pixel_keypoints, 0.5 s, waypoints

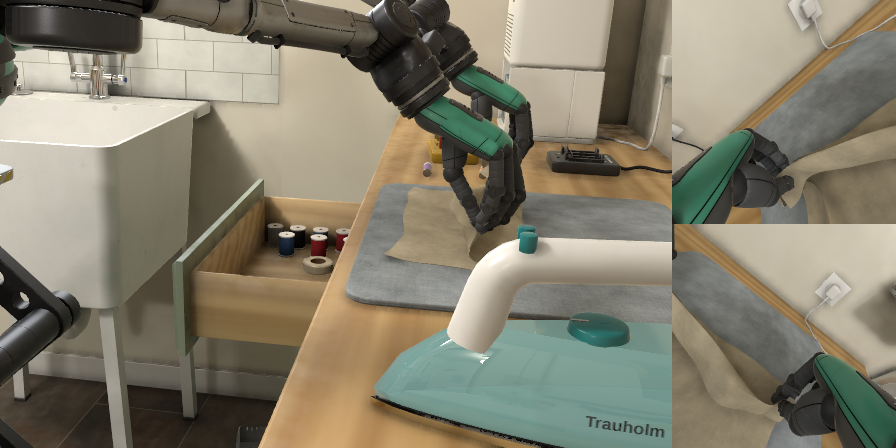R 154 -9 817, 2 96 29, 98 4 -20, 0, tips 11 49 121, 23 54 127, 4 62 124, -13 54 122, -28 54 109. L 224 -84 1029, 3 95 30, -98 -3 21, 0, tips 16 -47 124, 21 -61 124, 5 -57 125, -13 -55 122, -28 -57 110. Camera 471, 3 -95 -31

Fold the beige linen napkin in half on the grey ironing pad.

R638329504622490505640492505t509530481i495471486m500494497r501498499l500500500 L658282503646412504661413504t505463476i499517493m500513494l500500500
